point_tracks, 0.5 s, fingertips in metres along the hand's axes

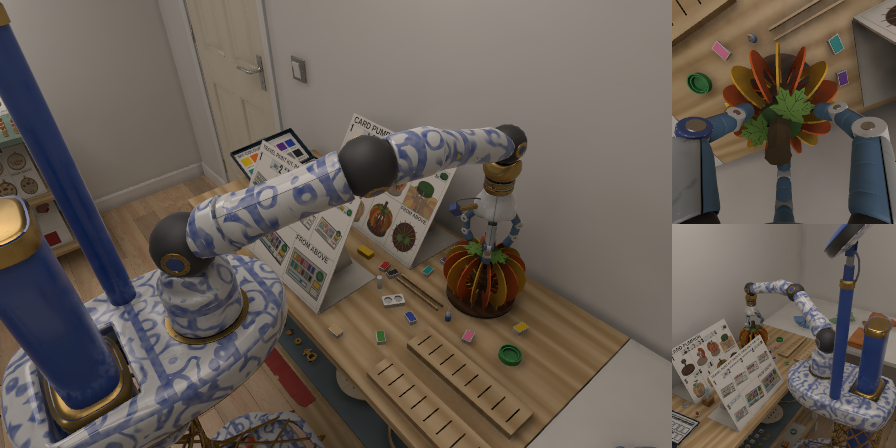R 342 47 1006, 6 80 60, 32 -59 74, 76, tips 0 -46 146, 40 23 147, -40 23 146. Base. Camera 821, -6 -80 -60
0: (494.9, 199.6, 0.934)
1: (485.4, 257.5, 0.970)
2: (488.1, 230.9, 1.042)
3 thumb: (0.000, -0.046, 0.146)
4 index: (0.040, 0.023, 0.147)
5 middle: (-0.040, 0.023, 0.146)
base: (0.000, 0.000, 0.000)

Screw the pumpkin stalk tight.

0: (496.4, 194.0, 0.925)
1: (488.3, 253.0, 0.960)
2: (488.0, 225.9, 1.034)
3 thumb: (0.000, -0.046, 0.147)
4 index: (0.041, 0.023, 0.147)
5 middle: (-0.040, 0.023, 0.147)
